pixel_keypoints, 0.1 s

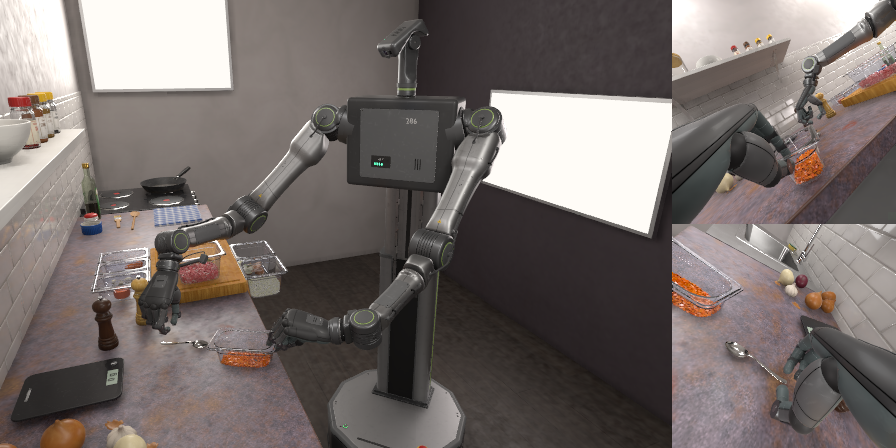R -466 296 1284, 2 95 32, -13 32 -94, 10, tips 20 36 128, 21 75 129, 7 52 89, -12 48 79, -25 46 71. L -158 307 1164, -70 63 33, 71 68 18, 0, tips 19 -45 147, 20 -65 149, 7 -53 74, -12 -51 67, -26 -50 60. Camera 722, 0 -95 -32

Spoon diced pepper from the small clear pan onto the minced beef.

R327603499334655502328667495t500500500i500500500m500500501r500500500l500500500 L469638500440681500435674500t500492498i502511496m500501501r500501500l501501500
